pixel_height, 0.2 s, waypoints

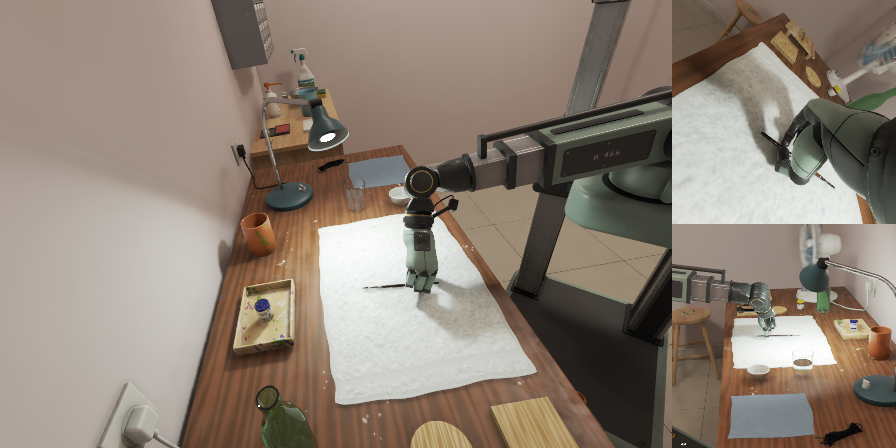R 109 566 506, -18 98 0, -3 0 -100, 0, tips 17 36 107, 19 53 109, 6 43 74, -10 40 66. Camera 567, -8 58 81, 99 14 0

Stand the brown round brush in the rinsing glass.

R417283009t501503498i501495497m500500498r500500499
